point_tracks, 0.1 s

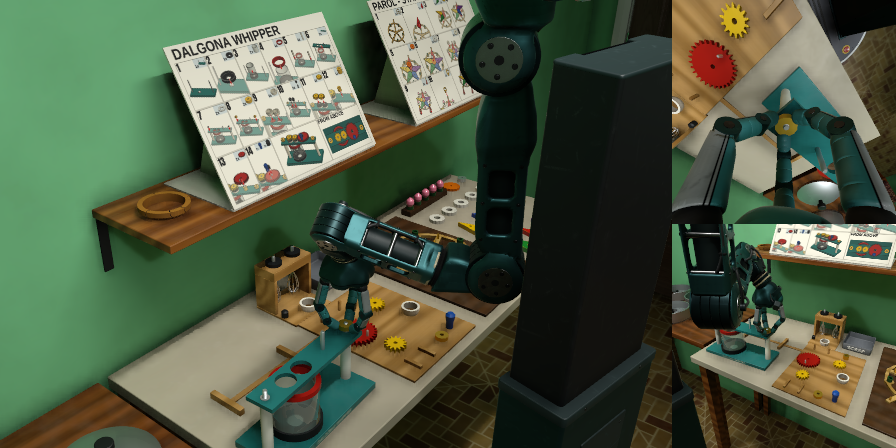R 19 179 1314, 0 89 46, -32 43 -84, 21, tips 0 -16 152, 17 10 152, -17 10 152. Base. Camera 1698, 0 -89 -45
0: (345.9, 264.0, 1.259)
1: (348.7, 314.2, 1.331)
2: (341.9, 326.2, 1.297)
3: (0.000, -0.016, 0.152)
4: (0.017, 0.010, 0.152)
5: (-0.017, 0.010, 0.152)
base: (0.000, 0.000, 0.000)

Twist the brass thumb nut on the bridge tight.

0: (345.1, 263.7, 1.258)
1: (347.2, 316.2, 1.324)
2: (342.0, 323.7, 1.302)
3: (0.000, -0.005, 0.147)
4: (0.000, 0.001, 0.144)
5: (0.000, 0.001, 0.143)
